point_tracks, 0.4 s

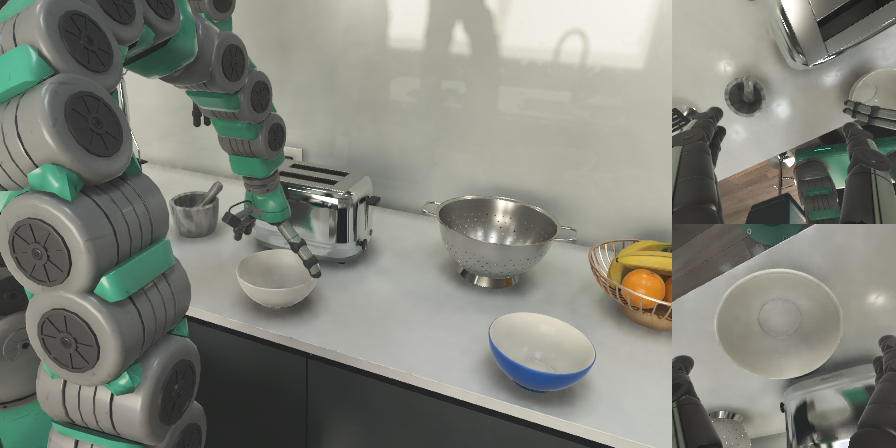R -105 58 963, 10 82 56, -72 -33 61, 126, tips 0 -100 128, 12 99 131, -12 99 131. L -244 -195 1085, -3 91 41, 55 36 -75, 126, tips 0 75 145, 12 -74 147, -12 -74 147. Camera 545, 3 -91 -41
0: (264.7, 198.6, 0.896)
1: (304.1, 270.9, 0.918)
2: (250.9, 241.2, 1.008)
3: (0.000, -0.100, 0.128)
4: (0.012, 0.099, 0.131)
5: (-0.012, 0.099, 0.131)
10: (210.4, 65.0, 1.035)
11: (229.2, 134.8, 1.030)
12: (201.2, 118.6, 1.140)
13: (0.000, 0.075, 0.145)
14: (0.012, -0.074, 0.147)
15: (-0.012, -0.074, 0.147)

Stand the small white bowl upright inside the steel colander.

0: (264.8, 201.6, 0.898)
1: (304.1, 273.7, 0.921)
2: (251.1, 243.8, 1.010)
3: (0.000, -0.098, 0.129)
5: (-0.012, 0.098, 0.131)
